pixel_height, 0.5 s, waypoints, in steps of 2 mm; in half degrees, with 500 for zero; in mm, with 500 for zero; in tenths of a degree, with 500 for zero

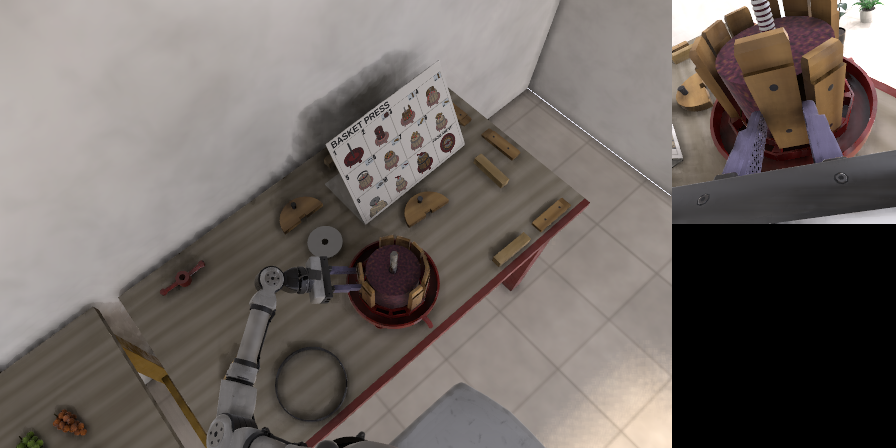R -50 1293 472, 92 37 13, 14 0 -99, 35. Base. Camera 2147, -7 90 44, 100 8 0

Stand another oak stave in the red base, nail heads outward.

R354280421500500500494 B500500500
